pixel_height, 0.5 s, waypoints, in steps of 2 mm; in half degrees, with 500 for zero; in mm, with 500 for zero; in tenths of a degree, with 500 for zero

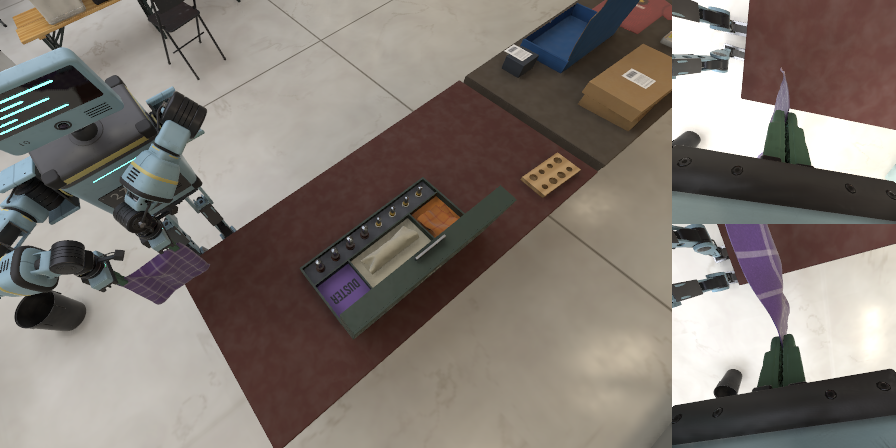R -765 925 295, 0 100 0, 60 0 -80, 2. L -618 923 407, 0 100 0, 60 0 -80, 2. Base. Camera 2036, -8 89 45, 100 9 0

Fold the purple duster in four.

R121279556500500500498 L173245557500500500498 B498492500
